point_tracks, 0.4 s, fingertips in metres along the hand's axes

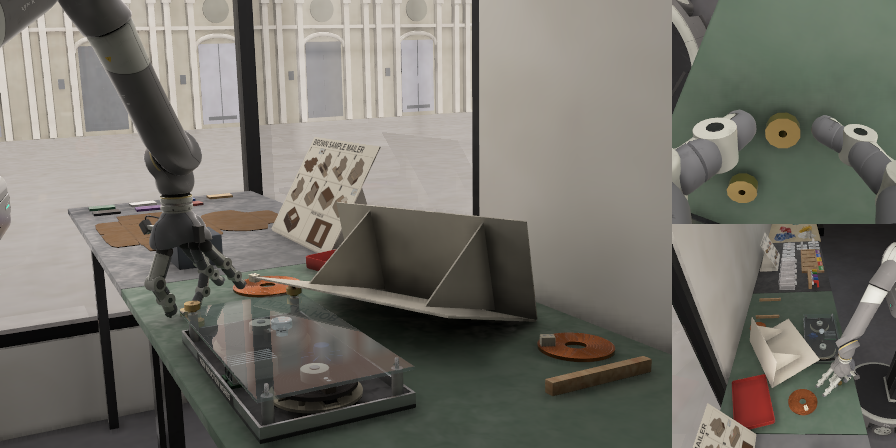R -290 147 1468, 4 98 18, 62 -17 77, 40, tips 0 -33 175, 30 121 160, 0 31 178, -30 123 159. Base. Camera 1292, -4 -98 -19
0: (178.3, 238.3, 1.446)
1: (170.5, 303.8, 1.445)
2: (194.9, 296.1, 1.491)
3 thumb: (0.000, -0.033, 0.175)
4 index: (0.030, 0.121, 0.160)
5 middle: (0.000, 0.031, 0.178)
6 ring: (-0.030, 0.123, 0.159)
base: (0.000, 0.000, 0.000)

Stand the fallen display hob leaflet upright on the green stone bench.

0: (177.1, 204.3, 1.419)
1: (169.3, 271.0, 1.418)
2: (194.1, 264.1, 1.465)
4 index: (0.030, 0.125, 0.156)
6 ring: (-0.030, 0.125, 0.157)
